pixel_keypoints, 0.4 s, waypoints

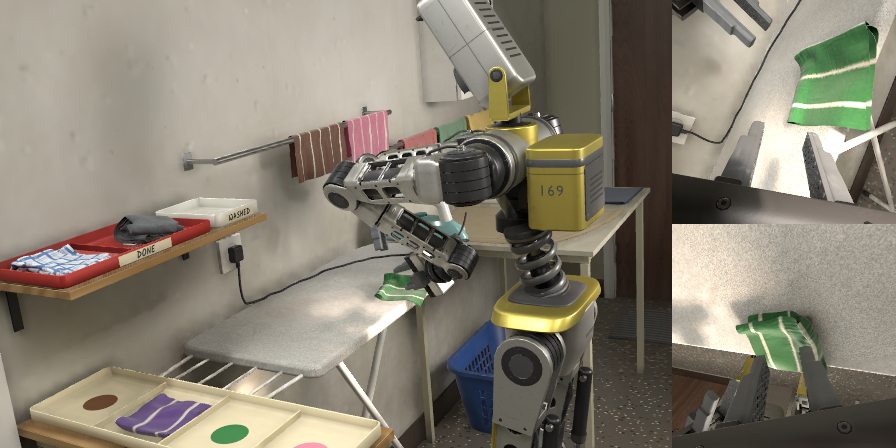R 115 55 1947, 17 97 -15, 39 7 92, 30. L 161 125 1788, -49 22 84, 57 81 12, 38. Base. Camera 1513, -10 -97 -24

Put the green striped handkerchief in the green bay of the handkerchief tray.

R535463500540530500547531500 L595590488576609494568574497 B500500500
